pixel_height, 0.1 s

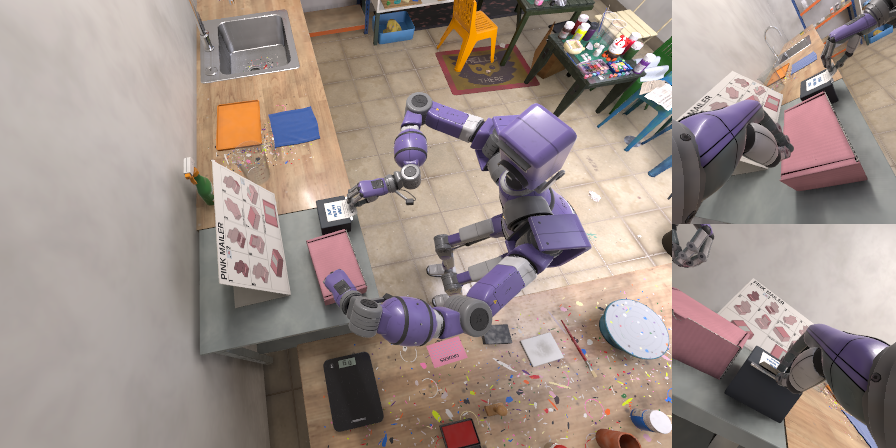R 36 974 568, -60 79 -13, -77 -62 -16, 0, tips 15 43 123, 20 55 124, 4 56 124, -12 54 122. L -15 922 257, -10 98 15, 53 18 -83, 0, tips 14 -46 122, 22 -50 125, 5 -49 124, -13 -51 122. Base. Camera 1065, -3 89 45, 100 3 0

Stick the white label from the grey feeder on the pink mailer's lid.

R352202109500501500500t501514494i500491497m500496498r500497499 L339285144t506472484i498520490m500509495r500500500
